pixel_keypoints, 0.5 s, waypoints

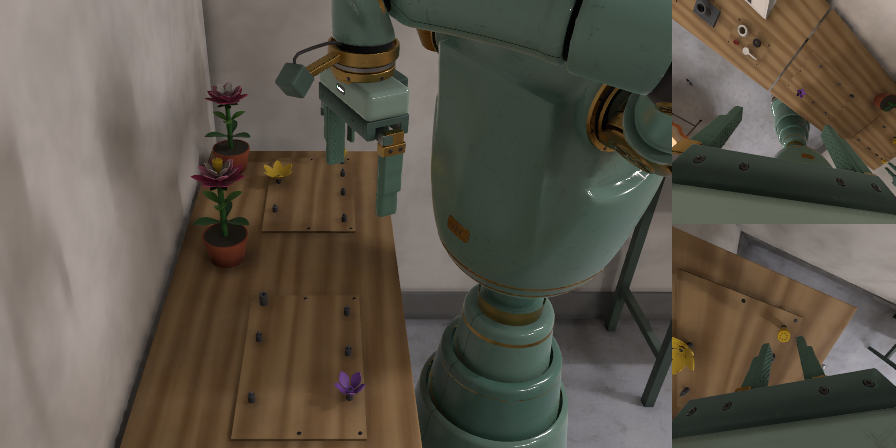R 19 -217 1709, -1 83 56, 82 -31 48, 35. L 25 -52 732, -1 83 56, -44 -51 74, 110. Base. Camera 858, 1 -83 -56

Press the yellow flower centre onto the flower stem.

R506322510497390510514382510 L526272500 B500500500
